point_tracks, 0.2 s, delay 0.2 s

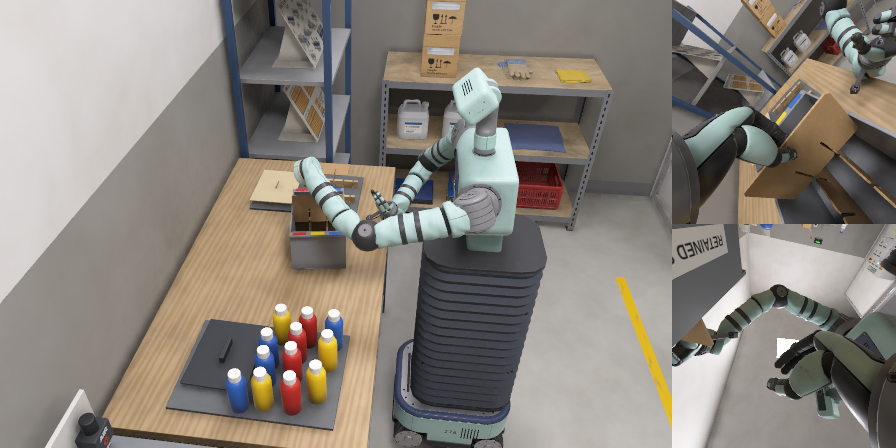R 133 -102 1983, -53 -68 -50, 27 42 -86, 16, tips 13 25 104, 17 53 105, 4 54 105. L -63 -88 1948, 0 77 64, -11 64 -76, 0, tips 12 -35 104, 16 -45 105, 4 -44 106. Base. Camera 1307, -1 -80 -60
0: (390.6, 217.3, 2.043)
1: (372.0, 191.2, 1.998)
2: (375.4, 195.2, 1.967)
3: (0.013, 0.025, 0.104)
4: (0.017, 0.053, 0.105)
5: (0.004, 0.054, 0.105)
10: (315.6, 167.4, 1.871)
11: (316.0, 198.8, 1.941)
12: (316.8, 195.2, 1.956)
13: (0.012, -0.035, 0.104)
14: (0.016, -0.045, 0.105)
15: (0.004, -0.044, 0.106)
base: (0.000, 0.000, 0.000)

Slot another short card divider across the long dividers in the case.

0: (390.5, 217.7, 2.044)
1: (371.8, 191.8, 1.999)
2: (375.2, 195.7, 1.968)
3: (0.013, 0.026, 0.104)
10: (315.5, 172.0, 1.881)
11: (316.0, 203.0, 1.951)
12: (316.8, 199.4, 1.966)
13: (0.012, -0.051, 0.097)
14: (0.017, -0.035, 0.101)
15: (0.004, -0.038, 0.103)
